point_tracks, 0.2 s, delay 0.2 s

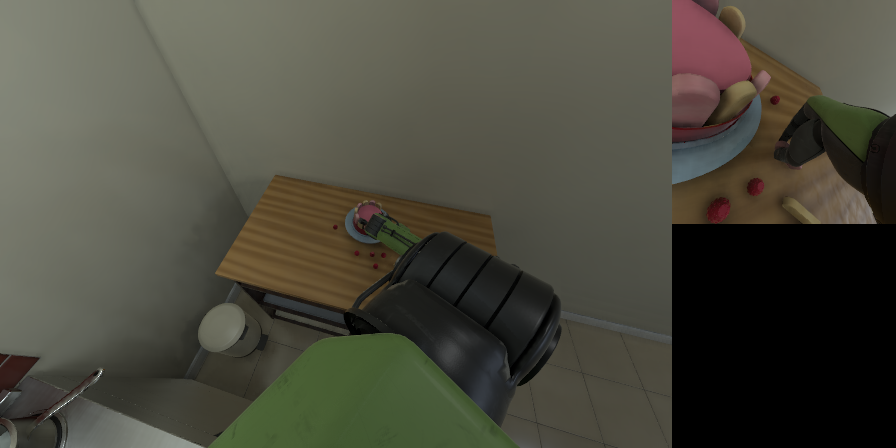R 237 80 887, 16 69 71, 79 -52 32, 1, tips 15 35 125, 16 59 125, 7 44 68, -10 41 60. Base. Camera 1689, 0 -58 -82
0: (395.8, 222.3, 0.802)
1: (392.9, 244.6, 0.884)
2: (396.6, 241.7, 0.891)
3: (0.015, 0.035, 0.125)
4: (0.016, 0.059, 0.125)
5: (0.007, 0.044, 0.068)
6: (-0.010, 0.041, 0.060)
base: (0.000, 0.000, 0.000)

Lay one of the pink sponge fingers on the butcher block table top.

0: (394.3, 224.4, 0.823)
1: (390.9, 246.3, 0.904)
2: (394.3, 243.7, 0.912)
3: (0.016, 0.041, 0.123)
4: (0.017, 0.054, 0.124)
5: (0.007, 0.044, 0.067)
